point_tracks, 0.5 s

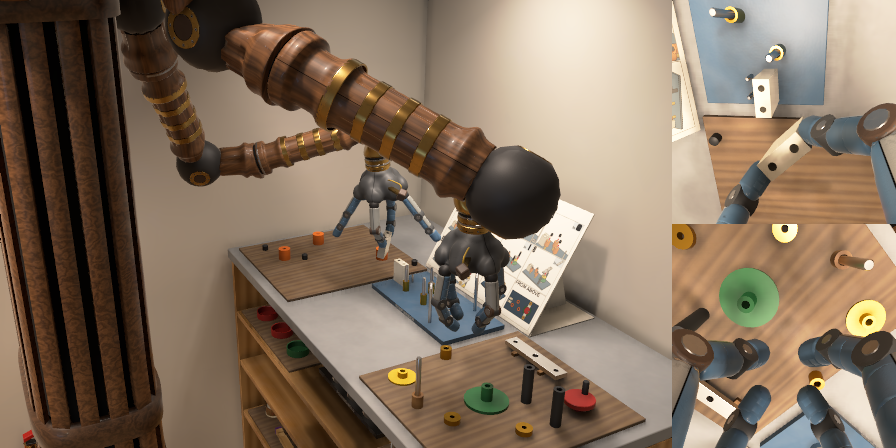R 246 176 1378, 1 93 36, -45 -32 83, 40, tips 0 -30 179, 30 0 179, 0 30 179, -30 0 179. L 123 29 1822, 13 91 40, -35 42 -84, 38, tips 0 30 178, 127 0 172, 0 -28 178, -129 0 171. Base. Camera 826, -1 -93 -36
0: (470.7, 258.4, 1.335)
1: (476.5, 324.2, 1.353)
2: (457.4, 310.5, 1.403)
3: (0.000, -0.030, 0.179)
4: (0.030, 0.000, 0.179)
5: (0.000, 0.030, 0.179)
6: (-0.030, 0.000, 0.179)
10: (379.8, 189.9, 1.774)
11: (381.5, 240.0, 1.798)
12: (388.2, 229.8, 1.846)
13: (0.000, 0.030, 0.178)
14: (0.127, 0.000, 0.172)
15: (0.000, -0.028, 0.178)
16: (-0.129, 0.000, 0.171)
base: (0.000, 0.000, 0.000)

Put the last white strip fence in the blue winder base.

0: (470.8, 258.4, 1.335)
1: (476.5, 324.2, 1.353)
2: (457.6, 310.6, 1.403)
4: (0.029, 0.000, 0.179)
5: (0.000, 0.029, 0.179)
6: (-0.029, 0.000, 0.179)
10: (392.1, 192.4, 1.772)
11: (400.8, 240.0, 1.805)
12: (399.3, 232.2, 1.843)
13: (0.000, 0.012, 0.169)
14: (0.129, 0.000, 0.171)
15: (0.000, -0.004, 0.165)
16: (-0.130, 0.000, 0.171)
